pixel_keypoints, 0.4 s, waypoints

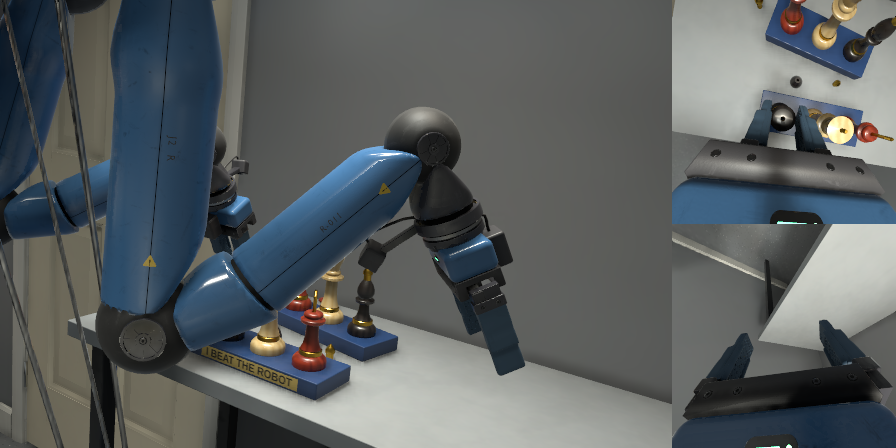R 166 123 728, 36 90 25, -10 -23 97, 94. L -170 60 1159, 15 80 58, 85 19 -49, 35. Base. Camera 467, 10 -98 -19

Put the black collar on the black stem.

R618520500 L382468500404556507396552493 B500500500
